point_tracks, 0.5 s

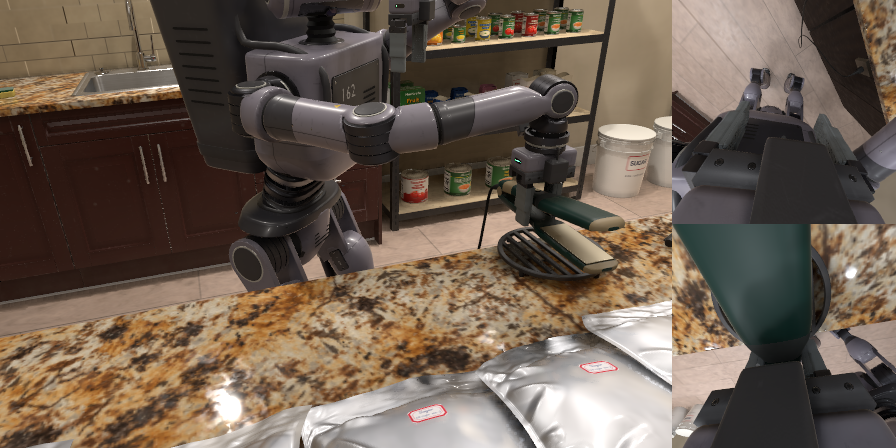R 351 -16 965, 4 89 45, -96 16 -22, 41. L 146 -327 1099, 4 89 45, -49 41 -77, 94. Camera 506, -4 -89 -45
0: (543.6, 149.0, 0.910)
1: (549.8, 211.3, 0.971)
2: (519.2, 216.7, 0.958)
10: (409.0, -4.8, 1.045)
11: (396.4, 65.3, 1.056)
12: (418.4, 54.7, 1.143)

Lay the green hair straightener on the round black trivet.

0: (548.9, 157.6, 0.920)
1: (553.2, 219.2, 0.980)
2: (526.9, 224.0, 0.968)
10: (408.8, -4.9, 1.045)
11: (396.2, 65.2, 1.056)
12: (418.2, 54.7, 1.143)
